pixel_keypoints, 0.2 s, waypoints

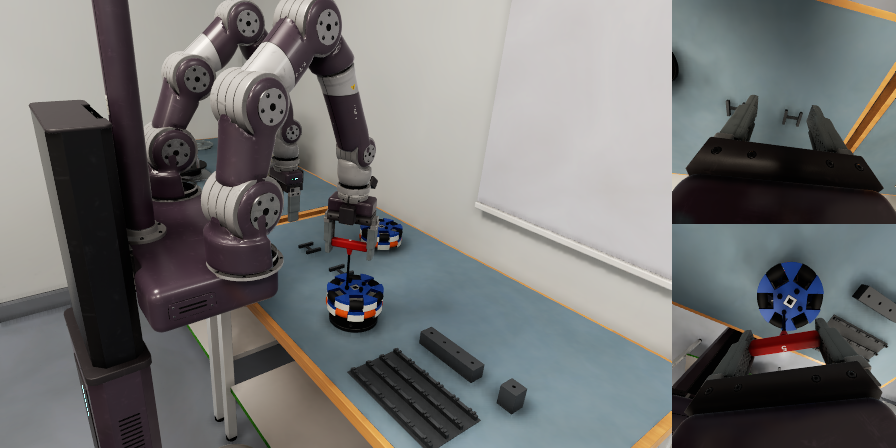R 30 55 1057, -5 91 41, 95 16 -26, 83. L -136 -33 1301, -5 91 40, -57 -36 74, 70. Base. Camera 669, 4 -91 -41

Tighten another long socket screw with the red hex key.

R516455498491529489533534507 L449417500 B500500500
